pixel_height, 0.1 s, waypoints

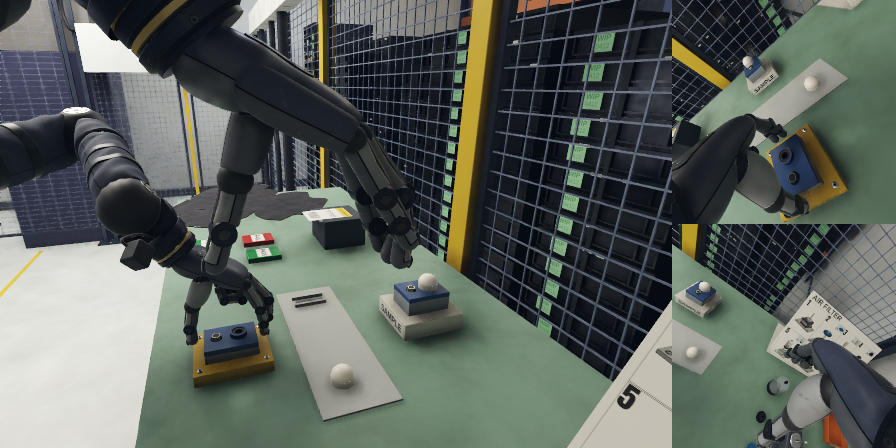R -22 105 245, 0 100 0, 97 0 25, 96, tips 15 -12 123, 21 106 124, 4 106 125, -13 107 122, -28 104 102. L -158 341 487, 0 100 -1, -95 0 -31, 87, tips 15 4 124, 24 -97 126, 6 -97 125, -10 -41 64, -22 -40 58. Camera 390, 0 34 94, 100 0 0

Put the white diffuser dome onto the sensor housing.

R303247285 L229322062501499500501t500501500i500500500m500500500r500500500l501500501
